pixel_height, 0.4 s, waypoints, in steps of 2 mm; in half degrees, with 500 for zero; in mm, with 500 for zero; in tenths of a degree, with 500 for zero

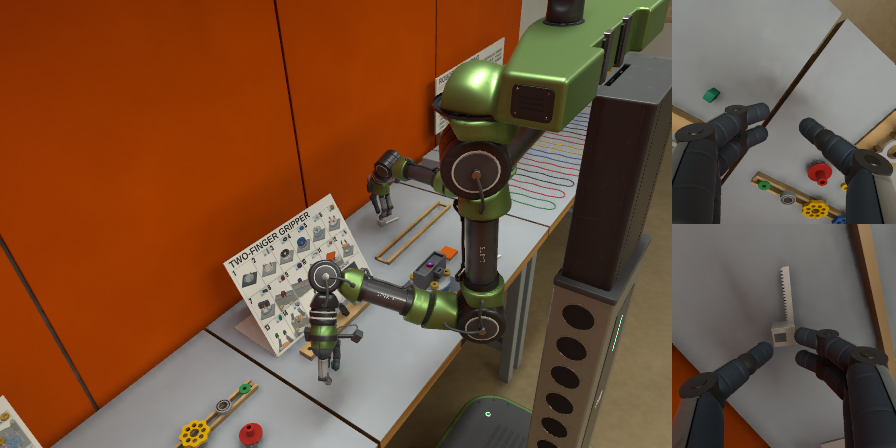R 60 1027 1578, 1 100 0, 49 -1 -87, 19, tips 0 -18 145, 12 18 146, -12 17 146. L -109 942 800, 0 100 0, -17 0 -98, 27, tips 0 23 146, 12 -21 147, -12 -22 146. Base. Camera 1883, -6 56 83, 99 10 0

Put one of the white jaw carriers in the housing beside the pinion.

R380212427500498501499t500500500i500499500m500500500 L329370470500500500501t500500500i500501500m500500500
